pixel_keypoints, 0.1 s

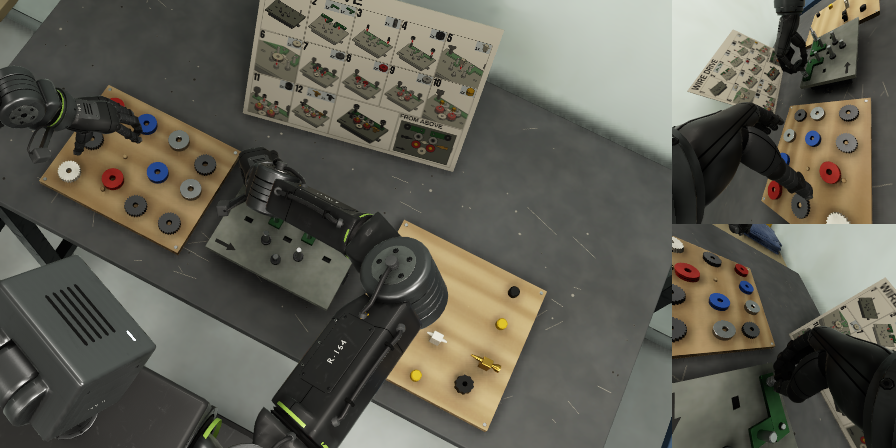R -146 -70 1417, -8 37 93, -26 -91 34, 15, tips 6 24 103, 19 45 103, 1 59 106, -9 36 47, -18 35 43. L -381 -135 1365, -8 36 93, -95 26 -18, 81, tips 13 10 103, 18 -89 104, 3 -90 105, -11 -90 102, -24 -88 86. Base. Camera 1396, 8 -36 -93

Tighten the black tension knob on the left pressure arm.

R416392501419446503414431499t511536481i498489495m504478490r500499500l500500500 L260326500243389500303368500t500500500i500500500m500500500l500500500 B500500500
